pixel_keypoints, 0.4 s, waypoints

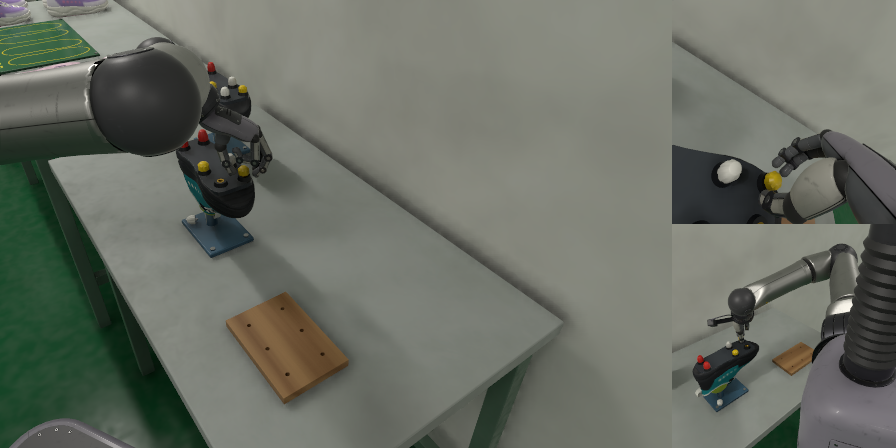R -148 -89 828, -2 80 60, 99 -4 9, 25, tips 12 21 104, 20 58 105, 5 59 105, -9 34 56. Base. Camera 619, 2 -80 -61

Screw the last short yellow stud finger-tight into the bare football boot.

R400311503395419495418411510t500500500i500500500m500501500r500500500 B500500500
